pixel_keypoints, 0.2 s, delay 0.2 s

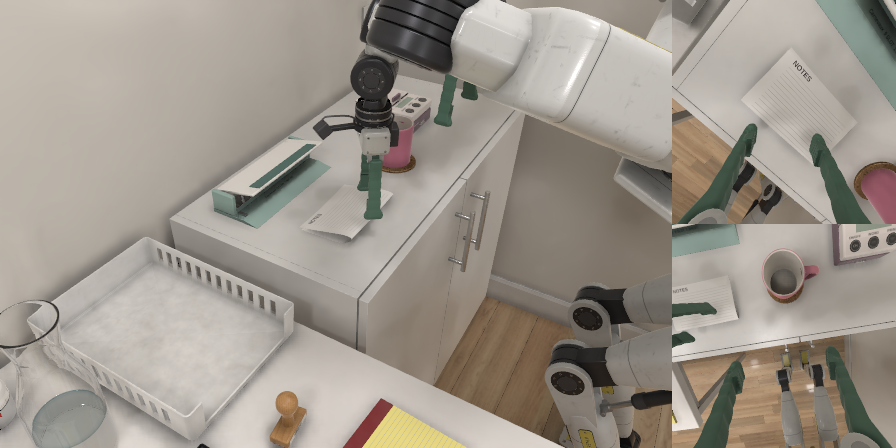R 238 -232 1125, 0 80 60, 52 -51 68, 124. L 65 -51 1094, 0 81 59, -9 -59 80, 82. Camera 1469, 0 -80 -60

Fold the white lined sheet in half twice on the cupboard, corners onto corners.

L534377500536437503527484498
